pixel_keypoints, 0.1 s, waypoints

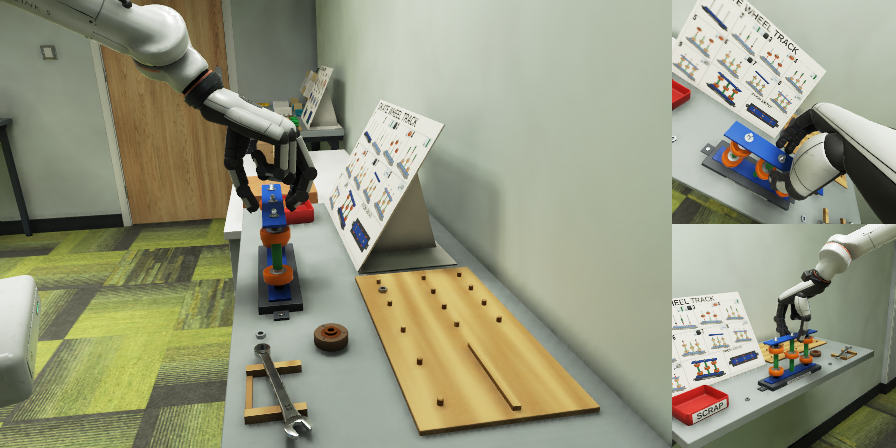R -110 -43 812, 7 94 35, 99 -11 11, 44, tips 21 34 177, 34 99 179, 9 99 178, -14 57 90, -30 55 81. Base. Camera 1192, -2 -94 -35

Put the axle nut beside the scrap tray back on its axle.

R426343493414452493455446494t500500500i500500500m500500500r500500503l501500503 B501500500
